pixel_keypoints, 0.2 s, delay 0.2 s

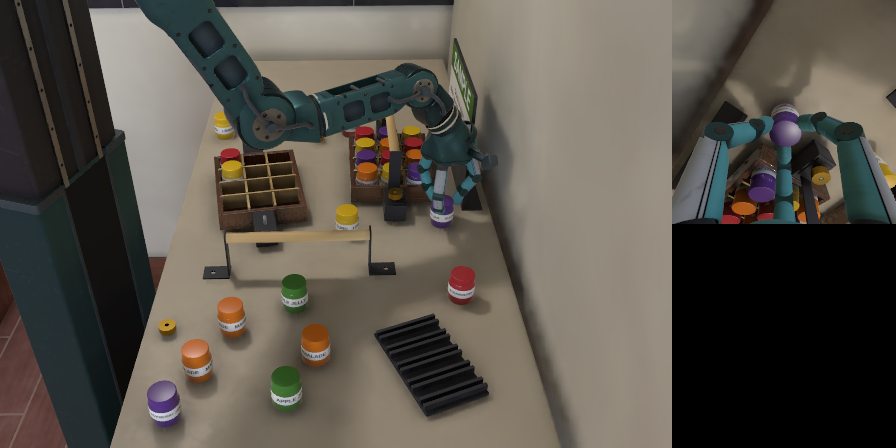R 197 -45 1319, 1 81 59, -98 11 -14, 32, tips 0 -23 151, 22 13 152, -21 12 151. Base. Camera 1632, -1 -81 -59

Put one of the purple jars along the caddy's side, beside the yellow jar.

R611361491616448491596450492t500528483i464479474m535479474 B500500500
